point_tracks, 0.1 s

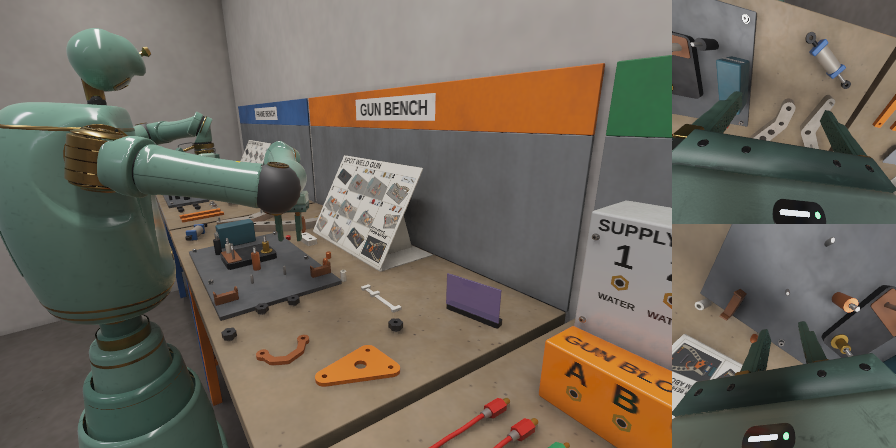R -125 33 1005, 6 95 30, -99 2 13, 40. L -437 -126 1285, 6 95 30, -48 -24 85, 110. Base. Camera 1287, -6 -95 -30
0: (284.7, 192.1, 0.968)
1: (299.7, 235.1, 1.001)
2: (278.3, 235.3, 1.009)
10: (203.6, 152.0, 1.249)
11: (206.0, 184.1, 1.340)
12: (213.1, 189.9, 1.230)
base: (0.000, 0.000, 0.000)

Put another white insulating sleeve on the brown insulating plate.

0: (297.9, 193.9, 0.952)
1: (311.7, 238.7, 0.976)
2: (292.5, 236.6, 1.001)
10: (203.6, 152.0, 1.249)
11: (206.0, 184.0, 1.340)
12: (213.1, 189.9, 1.230)
